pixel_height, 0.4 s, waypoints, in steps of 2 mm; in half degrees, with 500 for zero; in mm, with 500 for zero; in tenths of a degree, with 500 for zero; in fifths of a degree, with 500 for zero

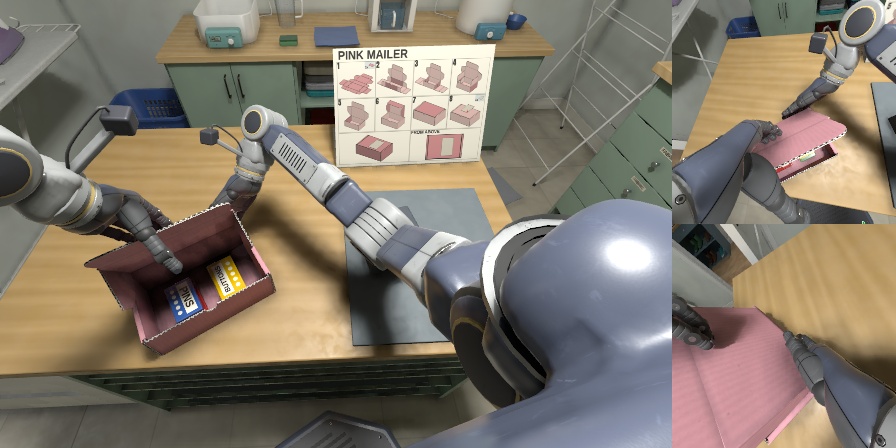R -207 515 351, 12 48 -87, -78 59 21, 29, tips 55 104 75, 27 144 97, 5 152 104, -18 145 97, -40 123 85. L -244 391 262, 46 87 -17, 49 -41 -77, 96, tips 15 16 121, 21 -110 122, 4 -111 123, -12 -111 120, -28 -109 99. Base. Head -32 52. Camera 1470, 0 79 61, 100 0 0

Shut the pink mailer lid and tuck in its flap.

R230243478500500500501t500500500i499499501m500503496r500499500l500500500 L178252529493499496500t500500500i500500500r500500500l500500500 B500500500 E500500
